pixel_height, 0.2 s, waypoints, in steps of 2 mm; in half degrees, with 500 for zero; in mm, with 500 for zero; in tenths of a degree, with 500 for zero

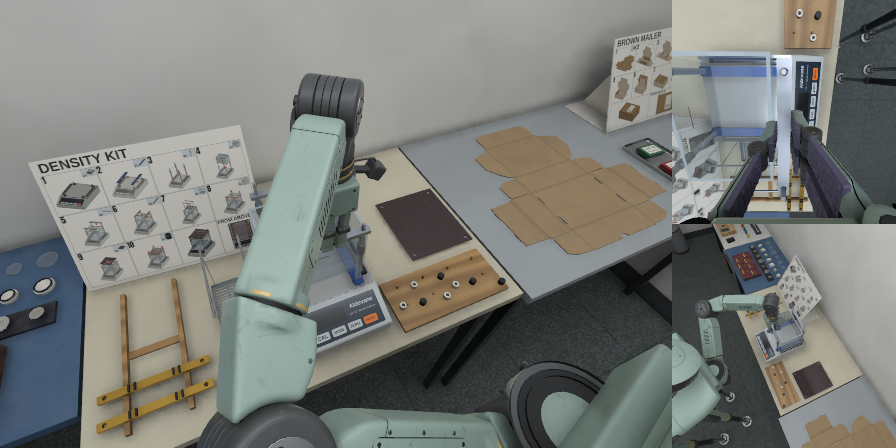R -2 469 375, 0 100 0, 39 0 -92, 14. Base. Camera 1542, 1 76 65, 100 -1 0

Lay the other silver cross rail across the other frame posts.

R330237534500500500486 B500500500
